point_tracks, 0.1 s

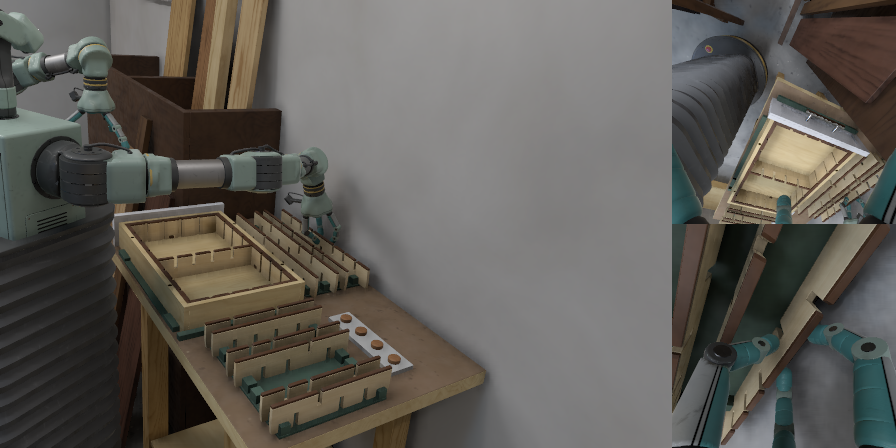R -44 41 1683, 11 86 49, 83 -35 44, 39, tips 0 -14 146, 29 17 146, -29 17 146. L -661 -225 1607, -10 93 36, 0 -37 93, 142, tips 0 109 127, 95 -55 129, -95 -55 129. Base. Camera 715, 11 -92 -37
0: (315.0, 200.7, 1.624)
1: (311.6, 240.7, 1.671)
2: (328.4, 233.4, 1.696)
3: (0.000, -0.014, 0.146)
4: (0.029, 0.017, 0.146)
5: (-0.029, 0.017, 0.146)
10: (95.3, 98.8, 1.563)
11: (108.0, 135.6, 1.682)
12: (85.7, 149.4, 1.531)
13: (0.000, 0.109, 0.127)
14: (0.095, -0.055, 0.129)
15: (-0.095, -0.055, 0.129)
base: (0.000, 0.000, 0.000)

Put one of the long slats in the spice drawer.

0: (315.0, 200.7, 1.625)
1: (312.3, 240.3, 1.672)
2: (327.6, 233.7, 1.695)
3: (0.000, 0.000, 0.141)
4: (0.030, 0.017, 0.146)
10: (95.3, 98.9, 1.563)
11: (108.0, 135.6, 1.682)
12: (85.8, 149.4, 1.532)
14: (0.096, -0.055, 0.128)
15: (-0.096, -0.055, 0.128)
